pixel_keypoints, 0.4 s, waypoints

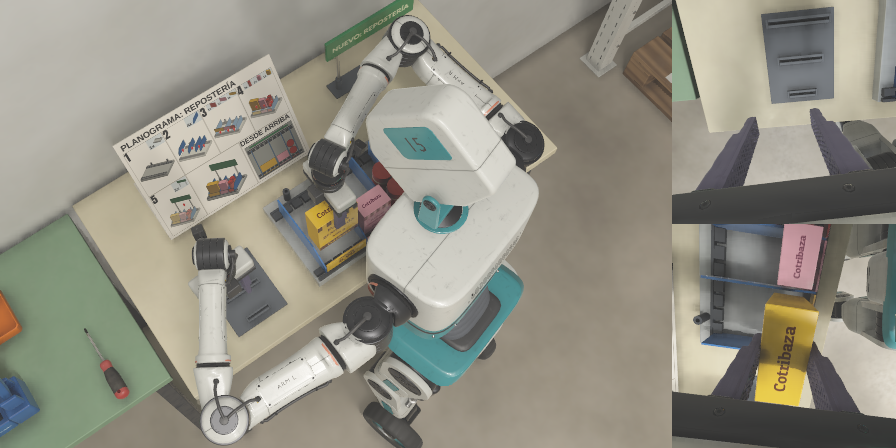R -9 -25 1791, 3 39 92, 58 74 -34, 50. L -223 159 1743, 3 39 92, 78 -58 22, 64. Base. Camera 1852, -3 -39 -92

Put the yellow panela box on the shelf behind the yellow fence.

R494461524488480522503508524 L388581499412591500381625500 B500500500
